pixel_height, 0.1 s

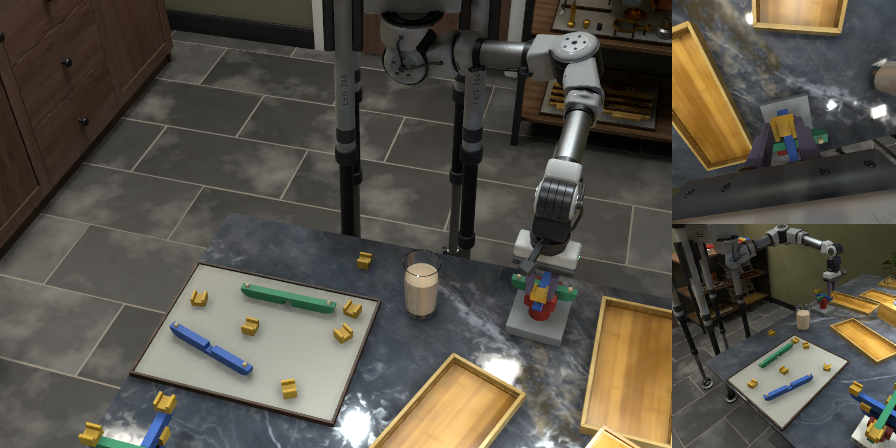R 333 1214 1122, 0 100 0, -92 0 39, 29. Base. Camera 1358, -3 68 74, 100 4 0

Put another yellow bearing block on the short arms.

R539289142500499500490 B500500500
